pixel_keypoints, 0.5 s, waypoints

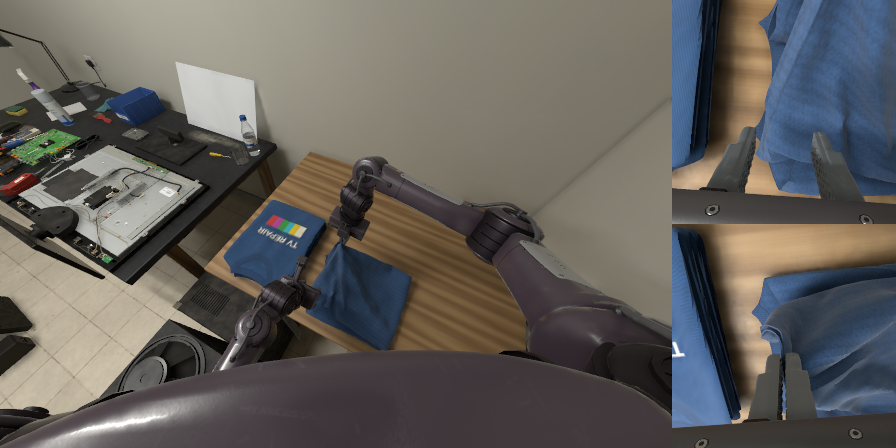R 25 50 732, -13 55 82, 88 44 -15, 3. L -81 200 706, 22 16 96, 89 37 -27, 44. Base. Head -5 54. Camera 802, 0 -59 -81

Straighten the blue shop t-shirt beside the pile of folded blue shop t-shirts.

R513490500502518501511525499 L468594631489593612473581610 B500500500
